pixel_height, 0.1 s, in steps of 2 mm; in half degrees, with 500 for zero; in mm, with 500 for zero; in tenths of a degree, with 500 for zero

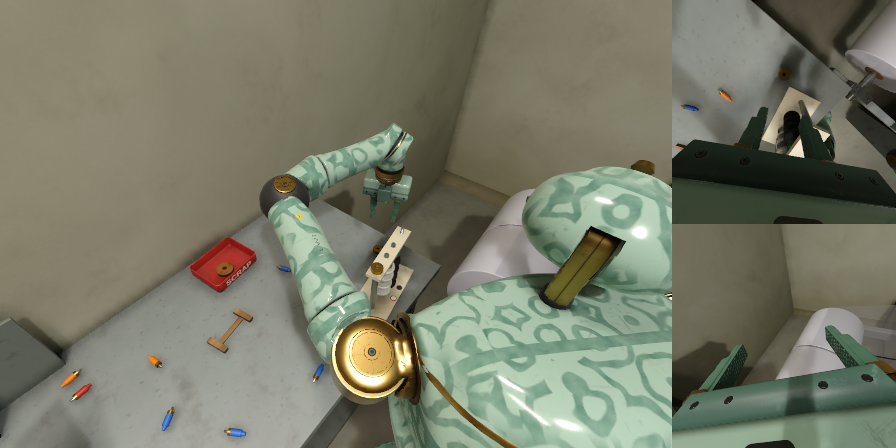R 583 586 700, 11 34 93, 99 -2 -10, 110. L 130 611 673, 0 100 -2, 95 -1 -30, 44. Base. Camera 1594, 0 69 72, 100 -1 0

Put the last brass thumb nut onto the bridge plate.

R553201504500500500500 L382218472501453501500 B500500500
